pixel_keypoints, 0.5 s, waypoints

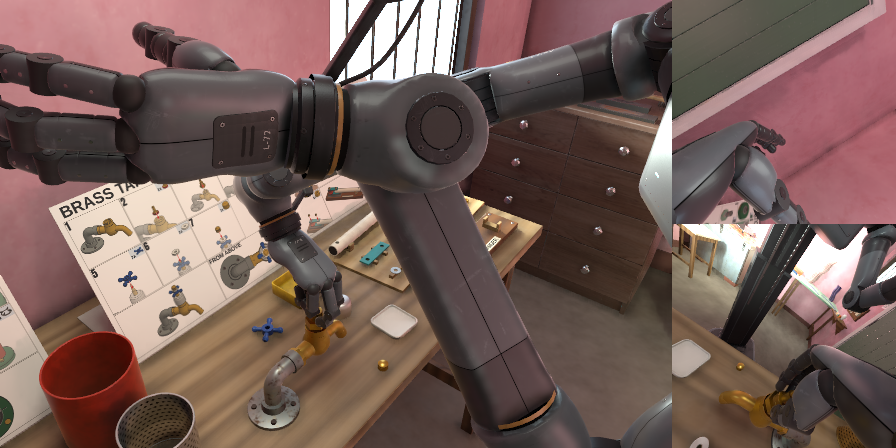R -30 135 856, -2 84 54, 71 39 -58, 19, tips 17 29 124, 25 64 125, 6 66 124, -13 40 66. L -158 -102 329, -86 -41 31, 49 -46 74, 96, tips 17 13 122, 29 -106 123, 6 -107 125, -18 -107 121. Base. Camera 721, 0 -84 -55

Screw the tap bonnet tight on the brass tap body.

R478533499474621490485626510t501511497i500493498m500493498r500501499 L399353501315220501154286502 B500500500
